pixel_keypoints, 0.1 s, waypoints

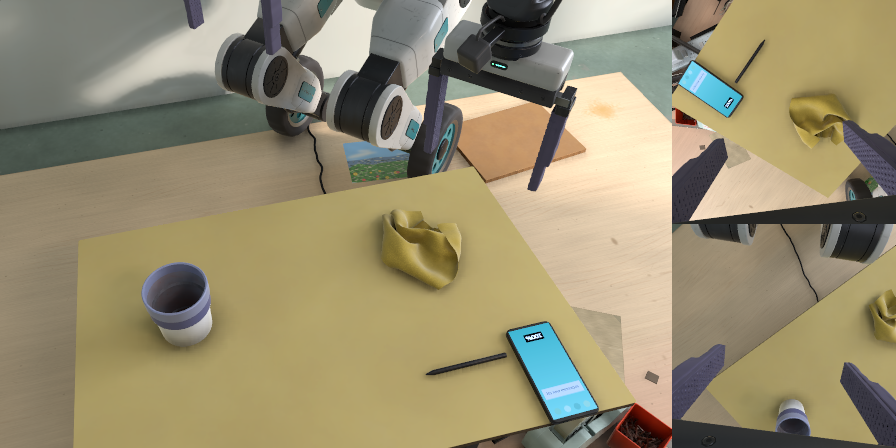R -149 -280 890, 0 67 74, 86 37 -34, 128. L 185 -82 776, 0 67 74, -86 -37 34, 128. Camera 825, 0 -67 -74

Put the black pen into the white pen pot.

R388132529361219525441260527 L658316533589399528695458530
